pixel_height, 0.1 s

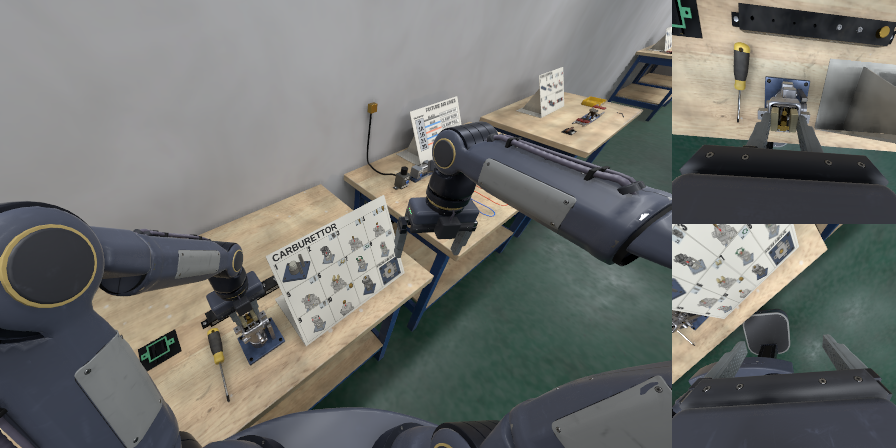R 188 403 349, 0 100 0, 100 0 6, 110. L -225 614 314, 0 100 0, 79 0 61, 37. Base. Camera 772, 0 69 73, 100 0 0

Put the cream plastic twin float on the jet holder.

L246315154500500500496 B500500500
